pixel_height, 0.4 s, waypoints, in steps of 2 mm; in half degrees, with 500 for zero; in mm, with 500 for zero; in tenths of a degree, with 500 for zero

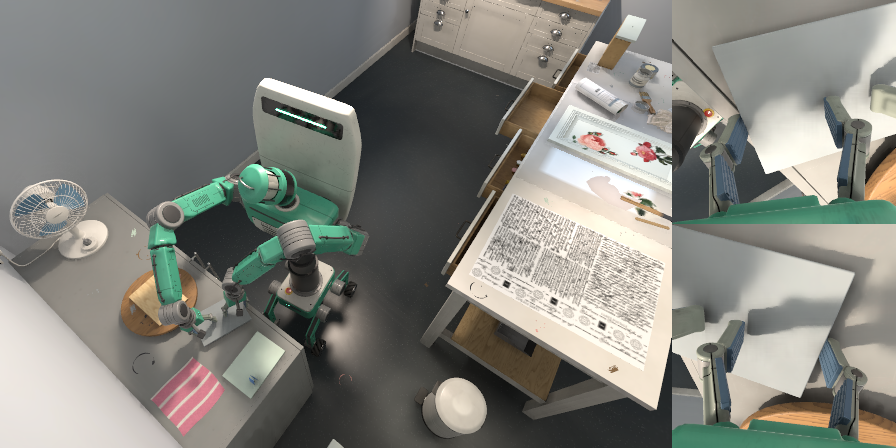R -510 1389 461, 18 98 11, -81 21 -55, 72. L -403 1394 533, -18 98 -12, -81 -22 -55, 73. Base. Camera 2320, 0 83 56, 100 0 0

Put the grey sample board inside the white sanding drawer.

R205320485502508497497 L233306486498508503497
